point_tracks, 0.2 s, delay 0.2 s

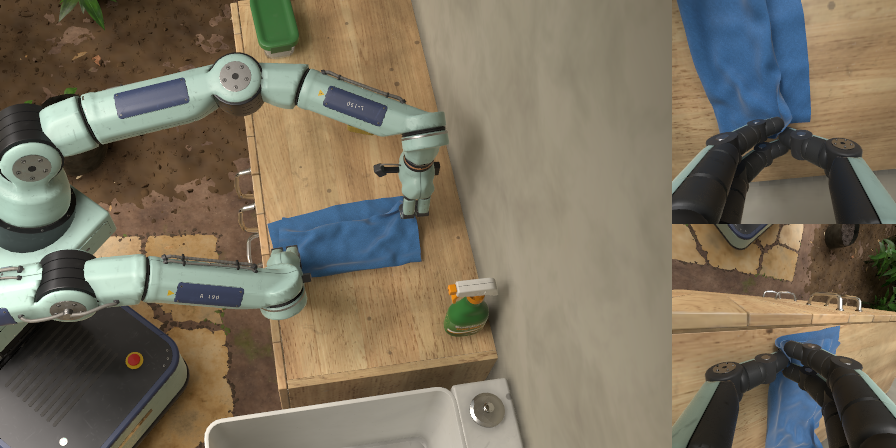R -95 102 1801, 1 -6 100, -16 -98 -6, 0, tips 0 -6 173, 15 9 176, -15 8 176. L 159 -46 1841, -1 45 89, -10 -89 44, 0, tips 0 5 172, 15 -9 176, -15 -4 174. Camera 2509, 1 -44 -90
0: (285.3, 279.1, 1.681)
1: (290.3, 276.5, 1.801)
2: (288.7, 267.2, 1.800)
3: (0.000, -0.006, 0.173)
4: (0.015, 0.009, 0.176)
5: (-0.015, 0.008, 0.176)
10: (414.6, 173.4, 1.734)
11: (408.7, 197.3, 1.845)
12: (410.0, 205.5, 1.837)
13: (0.000, 0.005, 0.172)
14: (0.015, -0.009, 0.176)
15: (-0.015, -0.004, 0.174)

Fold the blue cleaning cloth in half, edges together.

0: (285.3, 279.1, 1.681)
1: (290.3, 276.5, 1.801)
2: (288.7, 267.1, 1.800)
3: (0.000, 0.014, 0.162)
4: (0.015, -0.010, 0.167)
5: (-0.015, -0.009, 0.168)
10: (409.3, 159.8, 1.760)
11: (406.0, 193.3, 1.862)
12: (407.4, 200.5, 1.849)
13: (0.000, -0.014, 0.161)
14: (0.015, 0.009, 0.168)
15: (-0.015, 0.009, 0.168)
